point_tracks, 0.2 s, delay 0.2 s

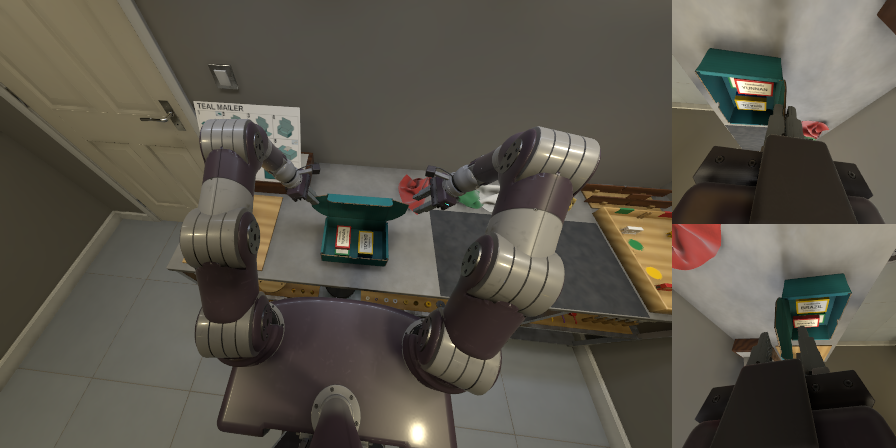R 275 -67 775, -46 31 83, -10 91 -39, 39. L -78 -88 850, 46 43 77, 10 -89 44, 6. Base. Head 6 58. Camera 858, 0 -53 -85
0: (448.5, 187.0, 0.674)
1: (417.0, 195.1, 0.786)
2: (417.8, 210.8, 0.763)
10: (293.9, 180.2, 0.757)
11: (314.1, 196.0, 0.856)
12: (313.1, 202.1, 0.844)
base: (0.000, 0.000, 0.000)
head: (0.104, 1.011)

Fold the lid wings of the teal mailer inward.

0: (432.8, 188.0, 0.721)
1: (405.7, 196.5, 0.834)
2: (406.2, 211.7, 0.807)
10: (294.0, 180.4, 0.757)
11: (314.0, 196.8, 0.855)
12: (313.3, 201.4, 0.846)
